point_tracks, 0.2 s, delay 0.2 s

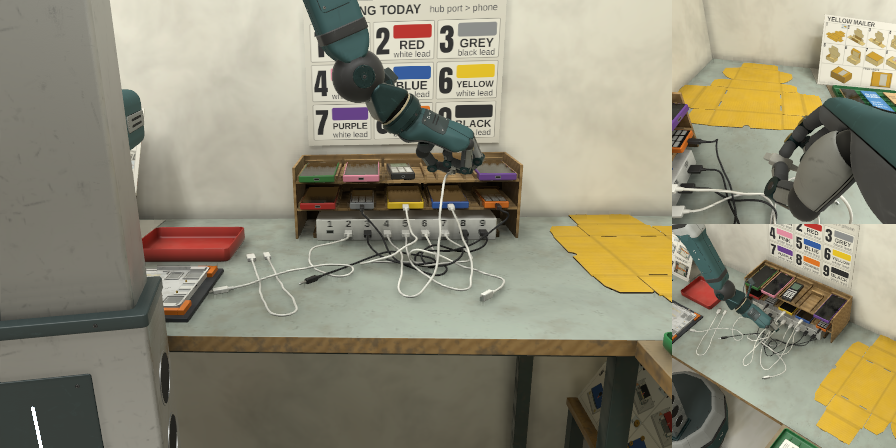R 194 -81 914, 26 65 71, 91 9 -42, 1, tips 18 35 106, 19 57 108, 6 45 62. Base. Camera 1178, -3 -96 -29
0: (444.3, 116.2, 0.828)
1: (446.8, 173.3, 0.918)
2: (459.8, 174.0, 0.910)
3: (0.018, 0.035, 0.106)
4: (0.019, 0.057, 0.108)
5: (0.006, 0.045, 0.062)
base: (0.000, 0.000, 0.000)

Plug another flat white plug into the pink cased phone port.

0: (389.7, 120.2, 0.879)
1: (392.3, 173.8, 0.971)
2: (403.6, 174.2, 0.965)
3: (0.020, 0.054, 0.094)
4: (0.022, 0.039, 0.095)
5: (0.006, 0.045, 0.063)
